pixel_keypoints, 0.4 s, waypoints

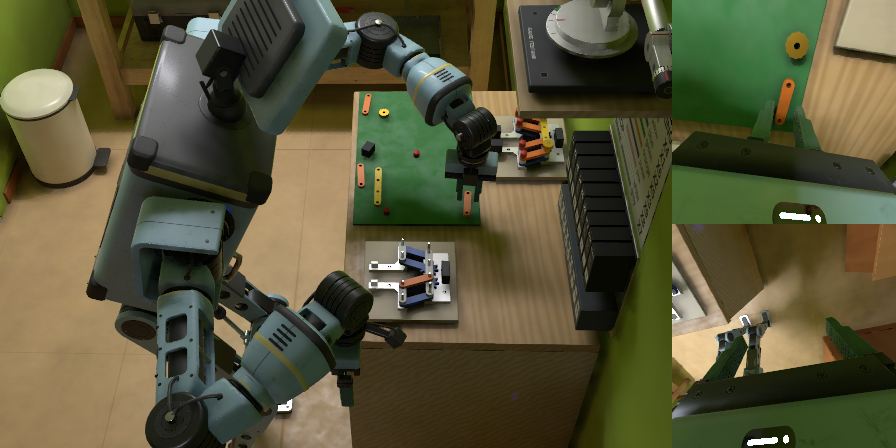R 23 251 1543, 5 64 76, -5 77 -64, 110. L 300 -66 2027, 5 65 76, 99 8 -13, 27. Base. Camera 1563, -5 -64 -76

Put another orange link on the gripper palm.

R509658500 L633410508640466508619464508 B500500500
